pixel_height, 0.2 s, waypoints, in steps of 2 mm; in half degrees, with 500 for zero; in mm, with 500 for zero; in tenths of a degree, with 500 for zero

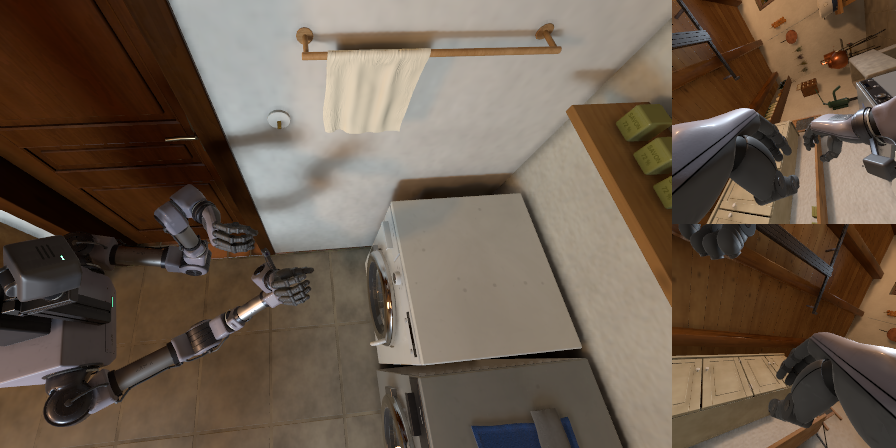R -44 750 198, 86 -50 12, -29 -66 -70, 28, tips 15 25 124, 22 68 126, 5 69 125, -13 69 122, -33 69 109. L -191 741 293, 99 10 -9, 4 45 89, 28, tips 15 -25 124, 22 -68 125, 5 -68 125, -13 -69 122, -33 -70 109. Base. Camera 1896, 4 91 42, 100 -4 0

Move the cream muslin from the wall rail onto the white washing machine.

R305274573500500500499t500500500i500500500m500499500r500500500l500499500 L250238577500500500499t500500500i500500500m500500500r500500500l500500500 B544464551
